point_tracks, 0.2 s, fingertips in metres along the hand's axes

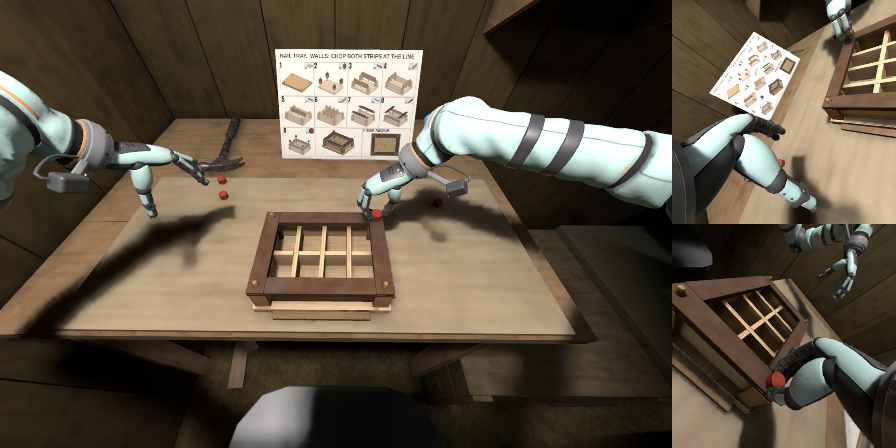R 83 -23 479, 0 63 78, -100 0 1, 13, tips 12 25 104, 21 51 105, 5 50 105. L -276 -51 406, 0 64 77, -52 66 -54, 81, tips 13 9 103, 20 -88 105, 5 -89 105. Base. Head 1 42. Camera 461, 0 -63 -77
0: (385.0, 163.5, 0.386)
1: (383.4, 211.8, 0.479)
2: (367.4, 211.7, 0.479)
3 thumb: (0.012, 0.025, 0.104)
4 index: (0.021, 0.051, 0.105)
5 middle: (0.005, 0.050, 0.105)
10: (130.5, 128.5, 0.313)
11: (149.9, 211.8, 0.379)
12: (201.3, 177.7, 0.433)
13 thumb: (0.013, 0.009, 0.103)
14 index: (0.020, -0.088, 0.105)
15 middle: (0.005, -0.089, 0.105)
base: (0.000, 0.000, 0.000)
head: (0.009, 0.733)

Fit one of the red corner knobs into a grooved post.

0: (385.0, 164.8, 0.387)
1: (380.4, 212.8, 0.480)
2: (370.5, 212.7, 0.480)
3 thumb: (0.012, 0.024, 0.104)
4 index: (0.021, 0.052, 0.105)
5 middle: (0.005, 0.051, 0.105)
10: (145.4, 131.6, 0.344)
11: (165.1, 204.1, 0.416)
12: (204.6, 180.2, 0.457)
13 thumb: (0.013, -0.007, 0.104)
14 index: (0.020, -0.074, 0.106)
15 middle: (0.005, -0.077, 0.105)
head: (0.011, 0.733)
